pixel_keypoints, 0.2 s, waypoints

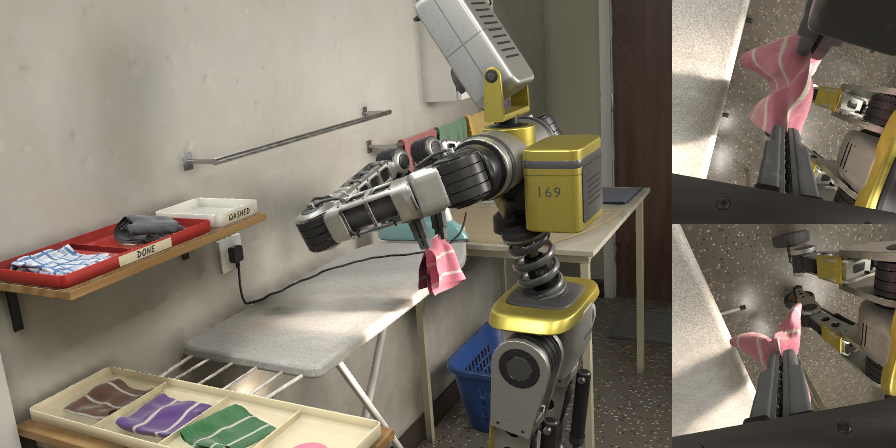R 254 26 1842, 17 98 -6, 81 -18 -55, 2. L 206 44 1771, 38 87 31, 83 -18 -52, 2. Base. Camera 1513, -10 -97 -24

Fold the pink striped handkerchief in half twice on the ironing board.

R598444500603518499609516501 L572463499592530500587532498 B500500500
